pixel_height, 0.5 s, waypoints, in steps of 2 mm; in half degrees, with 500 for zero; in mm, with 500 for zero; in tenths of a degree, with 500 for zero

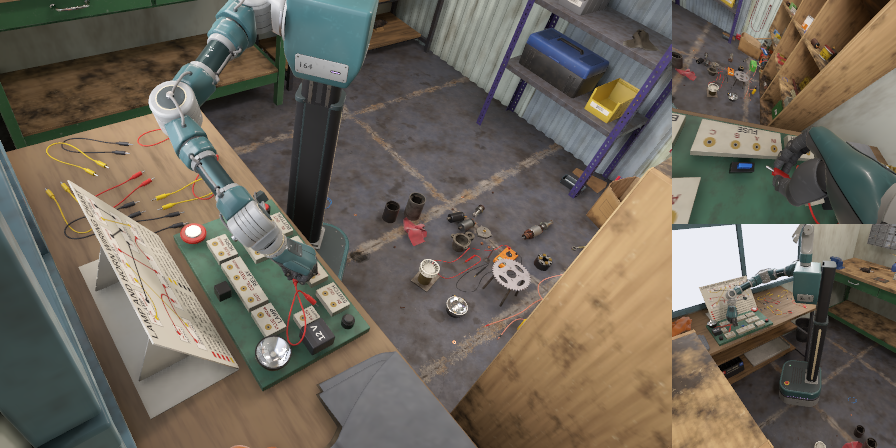R 37 944 678, 0 100 0, 100 0 9, 6, tips 15 35 124, 23 56 125, 7 57 125, -10 43 56, -22 42 51. Base. Camera 1791, 10 74 67, 99 -14 0

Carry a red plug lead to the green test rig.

R312254427495568501494t502519493i498492497m499491496r500500500l500500500
